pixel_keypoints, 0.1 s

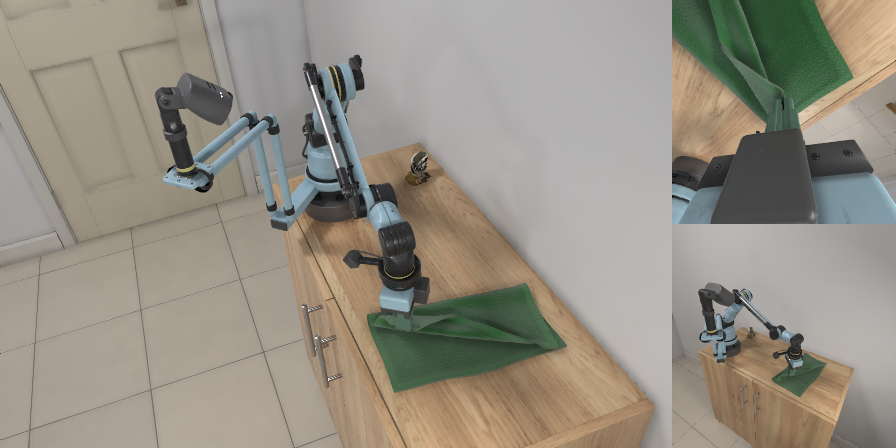R 122 173 1096, 13 70 70, -30 70 -64, 3. Camera 910, -10 -77 -63

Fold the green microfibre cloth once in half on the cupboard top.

R556624465564674470560687474
